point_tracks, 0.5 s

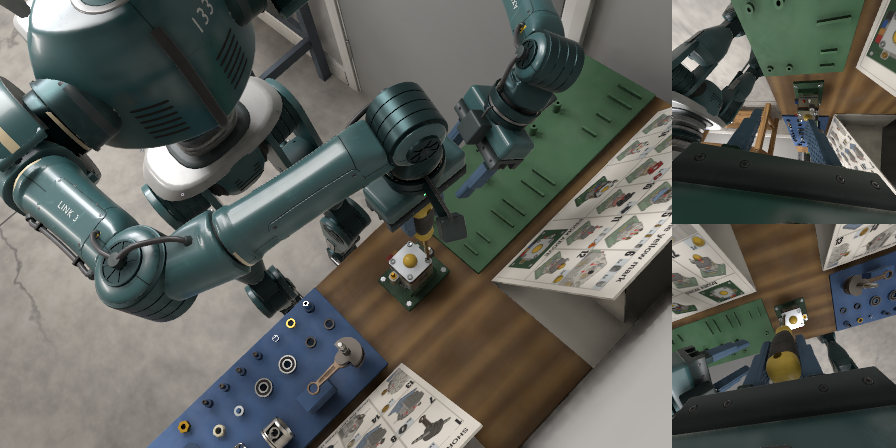R 108 -10 703, 20 40 89, -78 62 -10, 33. L 174 -77 809, -38 55 74, 34 83 -45, 60. Base. Camera 888, -20 -40 -89
0: (412.4, 169.4, 0.596)
1: (435.4, 202.5, 0.706)
2: (403.9, 228.2, 0.701)
10: (503.2, 113.2, 0.720)
11: (466.0, 192.5, 0.791)
12: (442.3, 149.7, 0.827)
base: (0.000, 0.000, 0.000)

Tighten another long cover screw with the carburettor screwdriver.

0: (411.4, 172.1, 0.601)
1: (421.7, 210.3, 0.711)
2: (416.1, 223.8, 0.705)
10: (503.1, 113.2, 0.720)
11: (465.9, 192.5, 0.791)
12: (442.3, 149.7, 0.827)
